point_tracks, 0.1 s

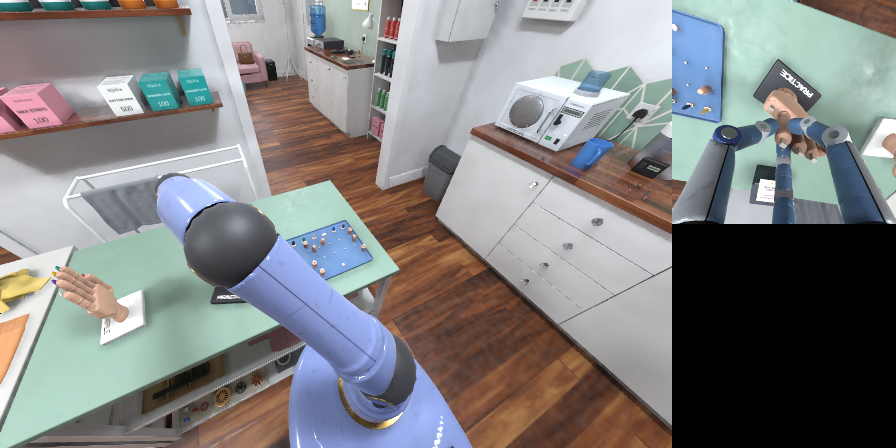R -339 102 658, 0 69 72, -98 13 -13, 13, tips 0 -15 146, 12 6 147, -12 7 146. Base. Camera 731, 0 -69 -72
0: (202.3, 230.6, 0.572)
1: (225.5, 257.0, 0.660)
2: (213.7, 258.7, 0.656)
3: (0.000, -0.015, 0.146)
4: (0.012, 0.006, 0.147)
5: (-0.012, 0.007, 0.146)
base: (0.000, 0.000, 0.000)

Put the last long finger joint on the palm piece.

0: (203.3, 231.7, 0.576)
1: (224.0, 258.1, 0.664)
2: (216.8, 259.2, 0.661)
3: (0.000, -0.009, 0.143)
4: (0.006, 0.001, 0.143)
5: (-0.006, 0.002, 0.143)
